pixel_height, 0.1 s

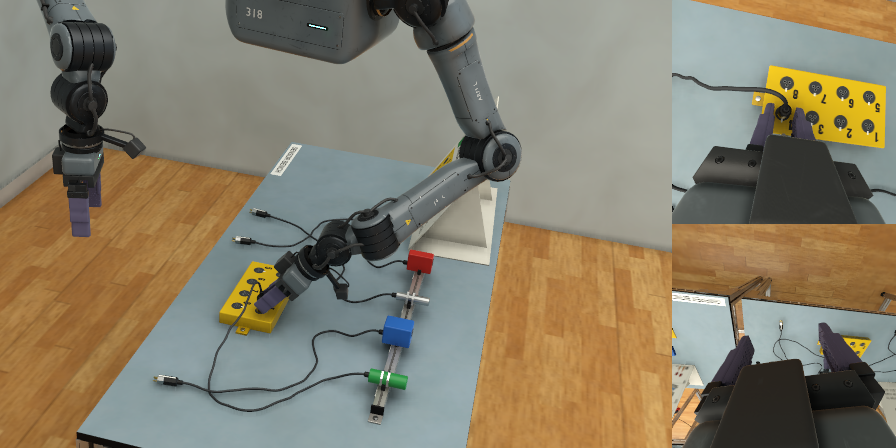R -355 744 1321, 1 100 -1, -6 1 100, 94. L -56 1014 1502, -62 77 14, 25 2 97, 28. Base. Camera 1069, 4 48 88, 100 -8 0

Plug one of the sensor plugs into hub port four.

L266298058500500500498 B500500500
